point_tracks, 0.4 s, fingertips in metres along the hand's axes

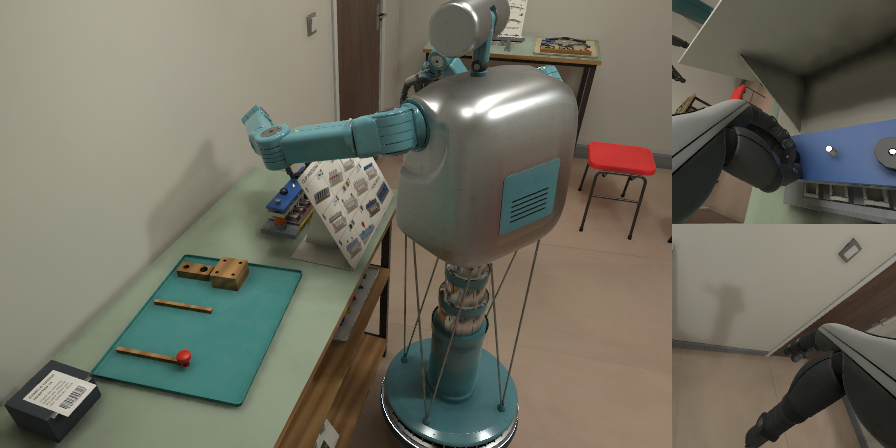R 267 -405 1734, 3 82 57, -50 -48 72, 96, tips 15 -12 123, 21 106 124, 4 106 125. L -124 -159 1615, 4 82 57, -97 17 -18, 17, tips 16 -32 124, 23 -65 125, 6 -64 125. Base. Camera 898, -3 -82 -57
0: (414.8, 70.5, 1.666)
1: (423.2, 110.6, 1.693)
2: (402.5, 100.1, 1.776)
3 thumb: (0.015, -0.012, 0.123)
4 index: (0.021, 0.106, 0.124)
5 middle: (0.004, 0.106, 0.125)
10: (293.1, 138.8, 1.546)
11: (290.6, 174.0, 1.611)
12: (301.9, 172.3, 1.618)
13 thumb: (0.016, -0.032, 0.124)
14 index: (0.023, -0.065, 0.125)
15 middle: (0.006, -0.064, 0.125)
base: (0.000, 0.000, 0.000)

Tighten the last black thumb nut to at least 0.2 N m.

0: (415.0, 70.4, 1.666)
1: (423.4, 110.5, 1.692)
2: (402.6, 100.0, 1.776)
10: (293.6, 138.8, 1.545)
11: (293.6, 172.6, 1.618)
12: (299.4, 174.0, 1.609)
13 thumb: (0.017, -0.049, 0.118)
14 index: (0.023, -0.057, 0.123)
15 middle: (0.005, -0.055, 0.121)
